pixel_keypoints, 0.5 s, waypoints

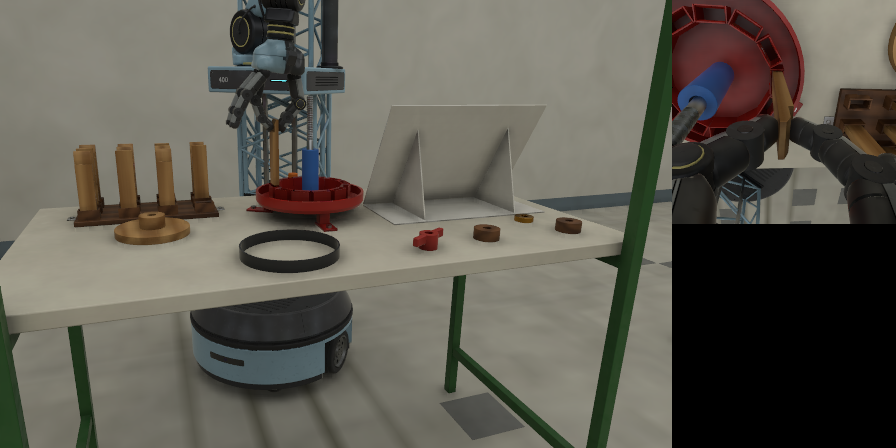R -139 -233 1164, -10 96 25, -94 0 -35, 3, tips 0 -15 175, 30 95 176, 0 11 178, -30 94 176. Base. Camera 1063, 2 -96 -28

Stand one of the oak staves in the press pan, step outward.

R442288508442369507435368509t500511496i500500500m500482492r500500500 B500500500
